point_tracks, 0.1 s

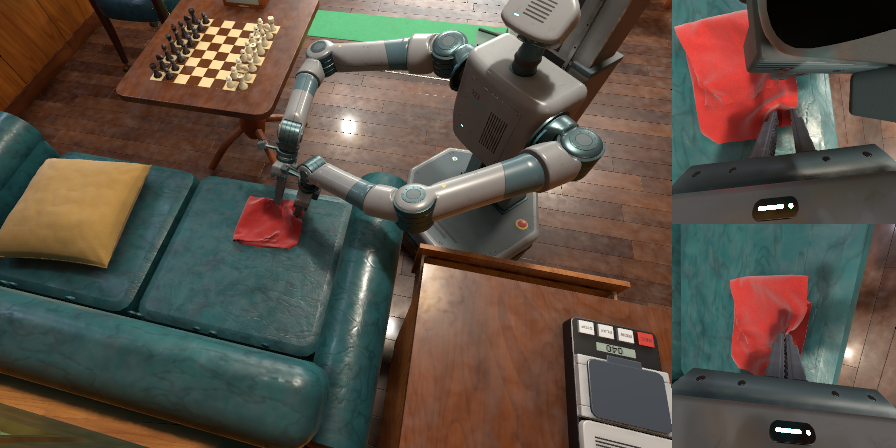R -205 -84 1333, -24 78 58, 23 -53 81, 2. L -133 -53 1344, -26 41 87, 23 -85 47, 23. Camera 1604, -5 -49 -87
0: (282.5, 170.2, 1.264)
1: (276.0, 200.9, 1.324)
2: (278.2, 197.9, 1.342)
10: (304.0, 191.8, 1.239)
11: (299.4, 203.2, 1.354)
12: (296.0, 213.3, 1.334)

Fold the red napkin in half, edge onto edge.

0: (282.5, 170.2, 1.264)
1: (276.1, 200.7, 1.325)
2: (278.1, 198.0, 1.342)
10: (304.0, 189.4, 1.226)
11: (299.3, 201.0, 1.341)
12: (295.9, 211.2, 1.321)
